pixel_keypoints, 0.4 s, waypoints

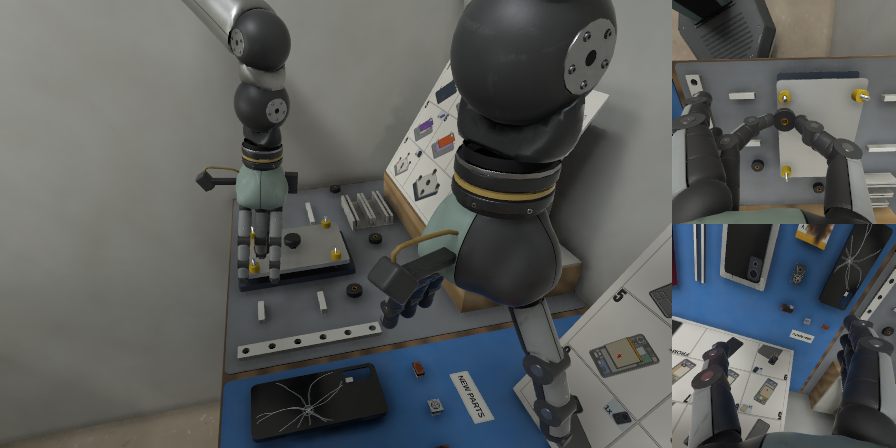R 111 107 332, 5 85 53, -57 -41 71, 126, tips 0 -75 145, 23 74 147, 0 74 147, -23 74 147. L -123 34 670, -9 85 51, -9 -52 85, 20, tips 0 20 144, 23 -84 142, 0 -17 146, -23 -83 143. Base. Camera 464, -5 -85 -53

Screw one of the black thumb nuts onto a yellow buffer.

R658511499718793499573619499t500500500i500500500m500500500r500500500 L427433505427523494426536513t500491497i500505502m500515495r500505502
